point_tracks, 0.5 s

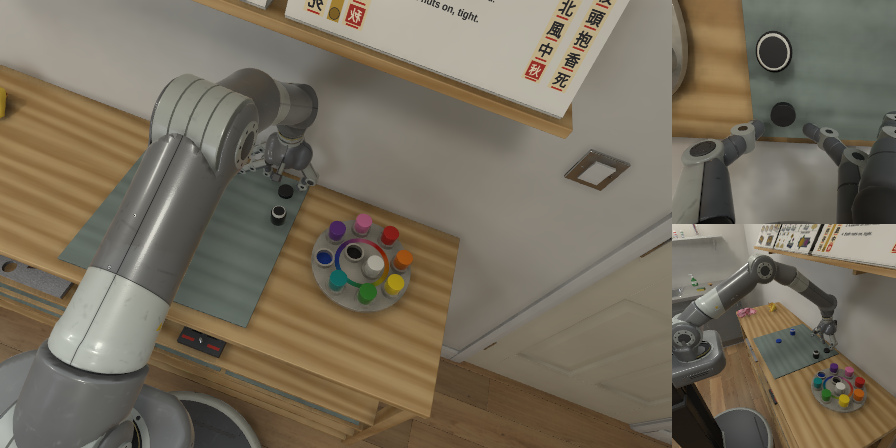R -130 -116 1093, -15 46 87, -94 -35 2, 52, tips 0 -39 175, 30 125 157, 0 36 178, -30 125 157. Base. Camera 926, 19 -53 -82
0: (288.4, 151.3, 0.988)
1: (298.5, 183.8, 1.092)
2: (273.1, 174.5, 1.093)
3: (0.000, -0.039, 0.175)
4: (0.030, 0.125, 0.157)
5: (0.000, 0.036, 0.178)
6: (-0.030, 0.125, 0.157)
base: (0.000, 0.000, 0.000)

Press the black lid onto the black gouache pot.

0: (288.1, 155.6, 0.999)
1: (298.1, 187.1, 1.104)
2: (273.0, 177.7, 1.105)
4: (0.030, 0.124, 0.157)
6: (-0.030, 0.124, 0.157)
